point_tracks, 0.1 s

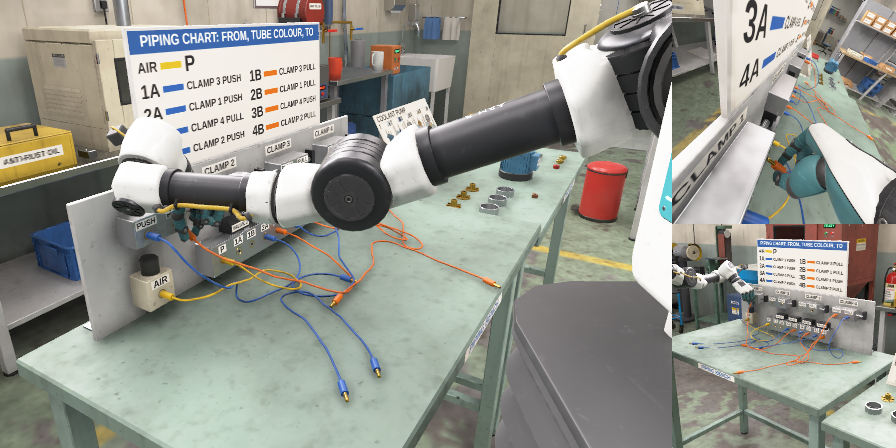R -259 14 918, -23 83 51, 56 -32 76, 1, tips 15 36 124, 16 60 126, 6 44 66, -10 42 59, -21 41 54. Base. Camera 528, 1 -92 -38
0: (195.3, 171.8, 0.856)
1: (184.4, 233.1, 0.910)
2: (193.4, 229.2, 0.926)
3: (0.015, 0.036, 0.124)
4: (0.016, 0.060, 0.126)
5: (0.006, 0.044, 0.066)
6: (-0.010, 0.042, 0.059)
7: (-0.021, 0.041, 0.054)
base: (0.000, 0.000, 0.000)

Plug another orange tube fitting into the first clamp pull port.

0: (193.8, 171.2, 0.857)
1: (183.2, 232.4, 0.911)
2: (191.9, 228.6, 0.927)
3: (0.016, 0.042, 0.123)
4: (0.017, 0.055, 0.124)
6: (-0.011, 0.042, 0.060)
